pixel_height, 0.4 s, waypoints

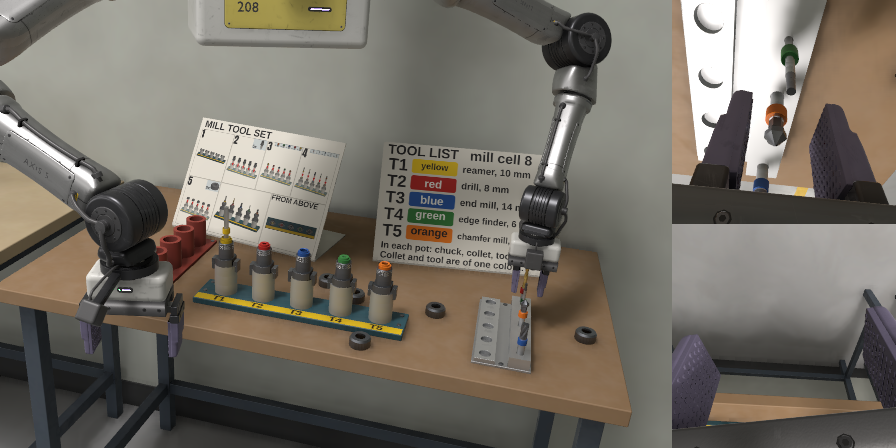R -230 496 781, 0 100 -1, -100 0 -2, 94. L 428 632 1272, 0 100 0, 97 0 -25, 40. Base. Camera 736, 2 38 93, 100 -6 0

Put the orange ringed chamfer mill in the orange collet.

R133339240 L525299085500500500500 B500500500
